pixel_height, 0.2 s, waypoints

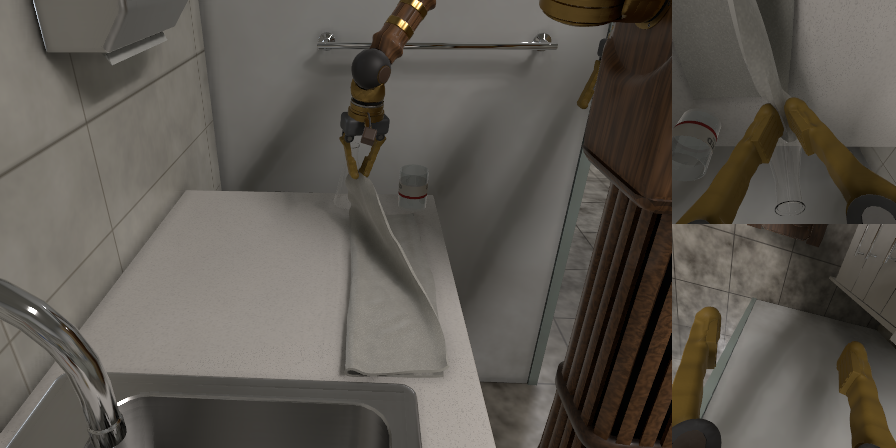R 562 282 1043, 0 100 -1, -100 0 6, 100. L 45 403 981, -9 99 10, -95 -5 -29, 4. Camera 538, 0 47 88, 100 1 0

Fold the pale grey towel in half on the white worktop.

R611101256 L364177117499506502501
